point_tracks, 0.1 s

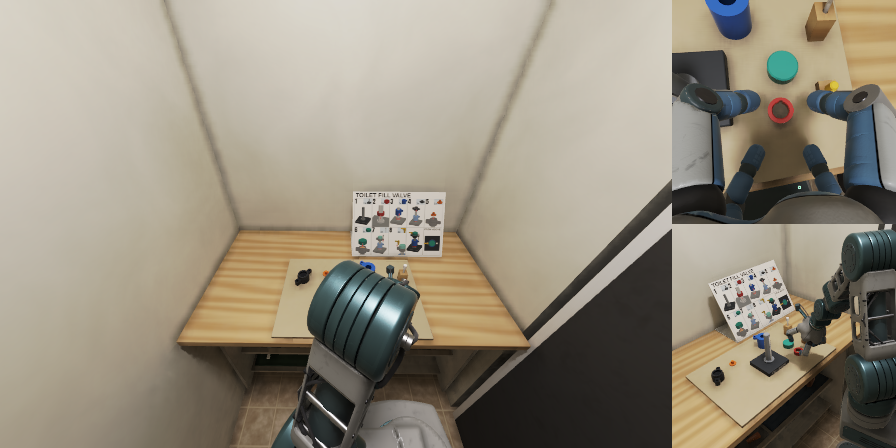R 179 270 749, 19 34 92, 65 66 -38, 73, tips 0 -46 157, 46 0 158, 0 46 158, -46 0 158. Base. Camera 756, 0 -80 -60
0: (389.8, 303.3, 0.638)
1: (378.4, 292.8, 0.766)
2: (399.0, 315.0, 0.731)
3: (0.000, -0.046, 0.157)
4: (0.046, 0.000, 0.158)
5: (0.000, 0.046, 0.158)
6: (-0.046, 0.000, 0.158)
base: (0.000, 0.000, 0.000)

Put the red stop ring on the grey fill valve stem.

0: (390.3, 302.0, 0.641)
1: (379.4, 293.1, 0.768)
2: (398.1, 313.4, 0.735)
3: (0.000, -0.042, 0.158)
4: (0.041, 0.000, 0.158)
5: (0.000, 0.041, 0.158)
6: (-0.041, 0.000, 0.158)
